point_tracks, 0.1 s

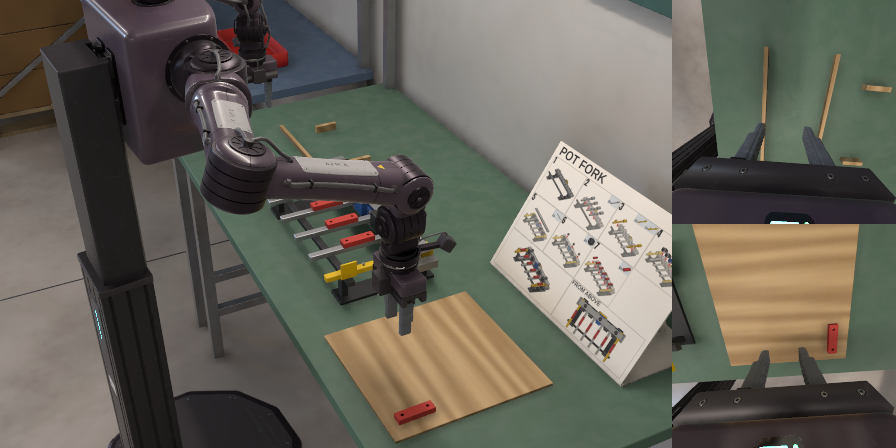R 109 168 1492, 2 83 55, 41 50 -76, 41. L -205 -308 2182, 2 83 55, 91 -24 34, 54. Base. Camera 1084, -3 -84 -55
0: (398.5, 263.6, 1.425)
1: (389.0, 308.5, 1.515)
2: (405.2, 328.7, 1.468)
10: (252.1, 60.1, 2.116)
11: (269.0, 101.0, 2.195)
12: (242.1, 106.7, 2.170)
base: (0.000, 0.000, 0.000)

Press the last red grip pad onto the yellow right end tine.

0: (406.6, 286.0, 1.386)
1: (396.6, 331.0, 1.475)
2: (413.8, 352.2, 1.429)
10: (252.1, 60.1, 2.116)
11: (269.0, 101.0, 2.195)
12: (242.1, 106.6, 2.170)
